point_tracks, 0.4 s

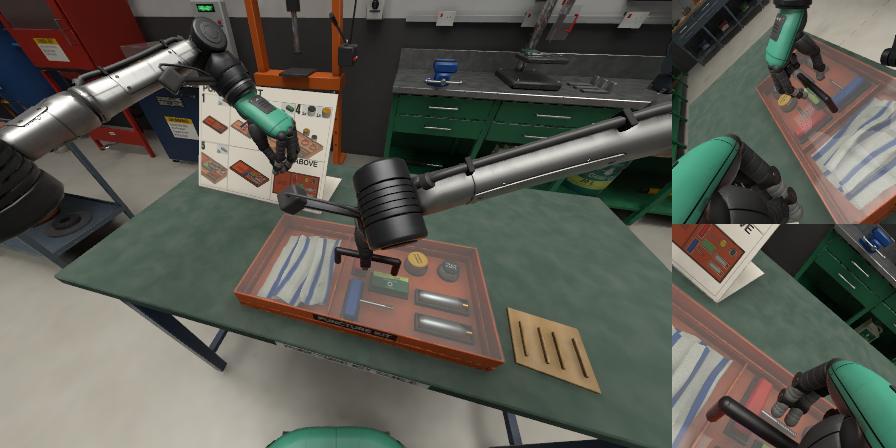R 58 53 404, 0 72 69, 25 -67 70, 31, tips 15 24 124, 23 70 126, 6 70 125, -10 40 65, -22 39 57. L -121 -115 469, 0 72 70, -94 -24 24, 0, tips 15 -58 118, 21 -44 122, 6 -49 124, -12 -51 121, -27 -53 109. Base. Head 0 34. Camera 1264, 0 -72 -69
0: (374.8, 199.4, 0.322)
1: (364.6, 263.7, 0.386)
2: (369.0, 242.0, 0.422)
3: (0.015, 0.024, 0.124)
4: (0.023, 0.070, 0.126)
5: (0.006, 0.070, 0.125)
6: (-0.010, 0.040, 0.065)
7: (-0.022, 0.039, 0.057)
10: (264.6, 106.0, 0.385)
11: (272.9, 167.2, 0.471)
12: (281.3, 168.9, 0.466)
13: (0.015, -0.058, 0.118)
14: (0.021, -0.044, 0.122)
15: (0.006, -0.049, 0.124)
16: (-0.012, -0.051, 0.121)
17: (-0.027, -0.053, 0.109)
base: (0.000, 0.000, 0.000)
head: (0.001, 0.599)

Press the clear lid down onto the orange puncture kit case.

0: (386.0, 171.5, 0.288)
1: (372.5, 248.0, 0.351)
2: (376.8, 224.3, 0.390)
3: (0.015, 0.022, 0.124)
4: (0.023, 0.072, 0.126)
5: (0.006, 0.072, 0.125)
6: (-0.010, 0.040, 0.066)
7: (-0.021, 0.039, 0.059)
10: (264.6, 105.9, 0.385)
11: (272.8, 167.1, 0.471)
12: (281.2, 168.8, 0.466)
13: (0.020, -0.080, 0.103)
14: (0.019, -0.029, 0.114)
15: (0.005, -0.039, 0.119)
head: (0.001, 0.598)
